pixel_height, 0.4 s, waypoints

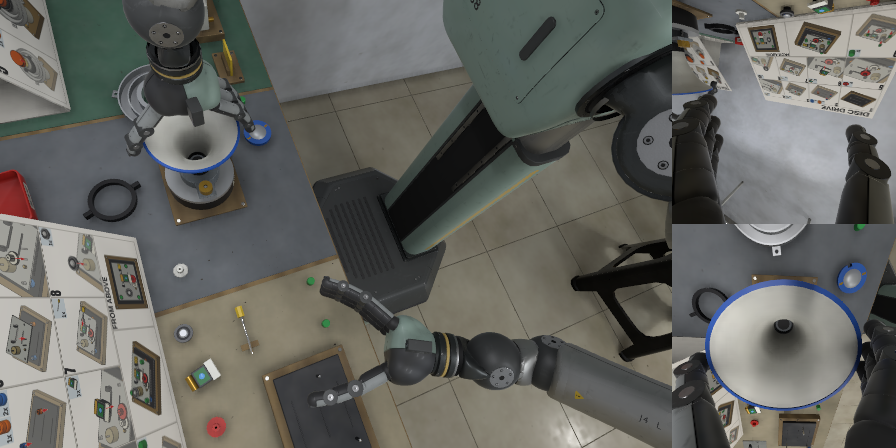R -102 589 353, 0 100 0, 88 -1 47, 126, tips 0 -85 139, 23 83 141, 0 84 141, -23 83 141. L 107 591 52, -99 11 11, -11 -4 -99, 126, tips 0 76 145, 23 -74 147, 0 -74 147, -23 -74 147. Base. Camera 766, 19 92 35, 98 -20 0

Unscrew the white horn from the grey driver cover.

R190130179500597500500t500500500i500501500m500501500r500500500 L325340176 B500500500
